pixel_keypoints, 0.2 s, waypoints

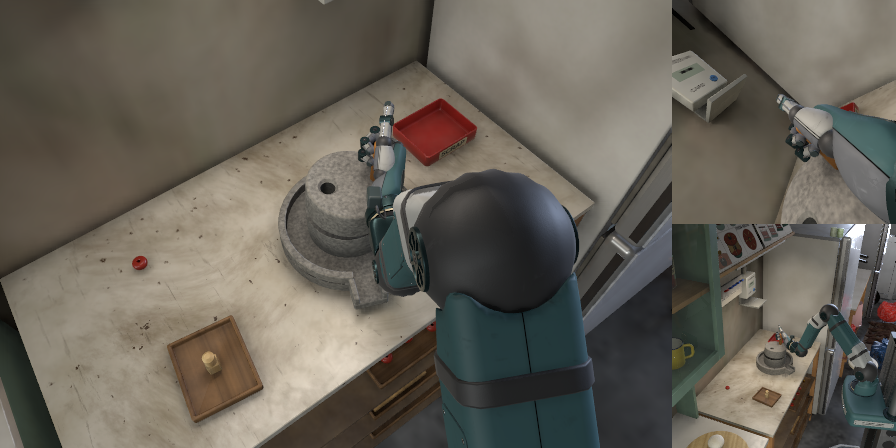R 17 -134 810, -72 -56 41, 70 -58 42, 0, tips 67 94 80, 22 46 69, 5 42 64. Base. Camera 789, -5 -56 -83

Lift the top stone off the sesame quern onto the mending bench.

R563429494499373493506364494t498501500i500501495m500504495 B500500500
